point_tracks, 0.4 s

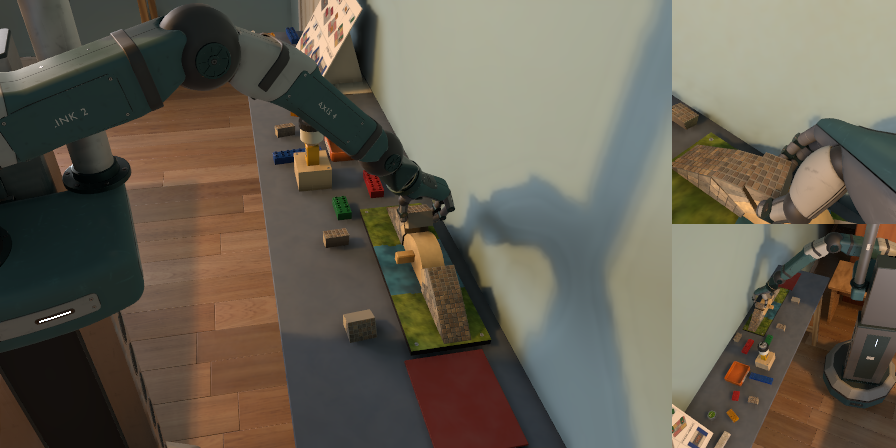R 168 -19 1098, -6 59 80, 98 -11 16, 44, tips 15 13 125, 21 72 125, 4 73 125. Base. Camera 1565, 1 -78 -62
0: (431.9, 173.5, 1.002)
1: (404.1, 215.4, 1.093)
2: (435.1, 211.8, 1.103)
3: (0.015, 0.013, 0.125)
4: (0.021, 0.072, 0.125)
5: (0.004, 0.073, 0.125)
base: (0.000, 0.000, 0.000)

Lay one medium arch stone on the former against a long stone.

0: (431.3, 175.3, 1.004)
1: (407.2, 216.6, 1.097)
2: (431.3, 213.8, 1.105)
3: (0.016, 0.035, 0.121)
4: (0.020, 0.059, 0.122)
5: (0.004, 0.065, 0.123)
